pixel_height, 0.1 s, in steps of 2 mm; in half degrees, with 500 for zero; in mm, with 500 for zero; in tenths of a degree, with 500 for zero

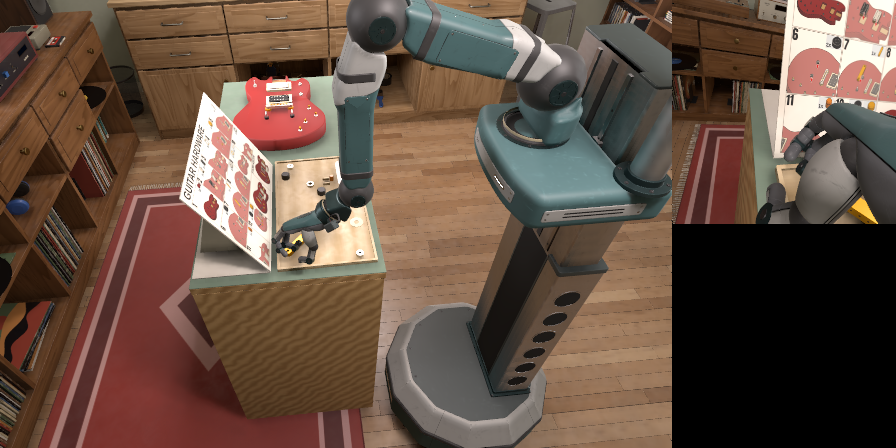R -121 812 665, -20 89 -41, -90 0 44, 16, tips 17 25 107, 17 69 108, 6 43 74. Base. Camera 1728, -2 72 69, 100 2 0

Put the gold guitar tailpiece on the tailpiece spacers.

R292260458500500500499t500500500i500500500m500500500 B506500492
